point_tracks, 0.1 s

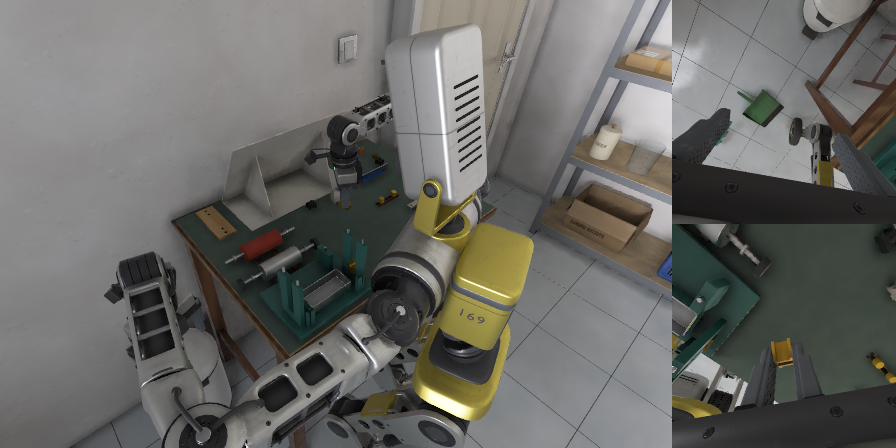R 24 -65 1049, 3 75 66, -14 -65 75, 18. L -306 238 736, -2 76 65, 50 -55 66, 110. Base. Camera 805, 2 -76 -65
0: (342.8, 161.7, 0.970)
1: (344.8, 203.7, 1.034)
2: (342.6, 195.2, 1.063)
10: (157.8, 308.5, 0.658)
11: (200.3, 322.6, 0.779)
12: (147.1, 374.9, 0.692)
base: (0.000, 0.000, 0.000)

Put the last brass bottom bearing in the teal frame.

0: (327.6, 164.8, 0.923)
1: (332.6, 206.8, 0.992)
2: (333.2, 202.0, 1.008)
10: (157.7, 308.8, 0.658)
11: (200.2, 322.7, 0.779)
12: (147.0, 375.1, 0.692)
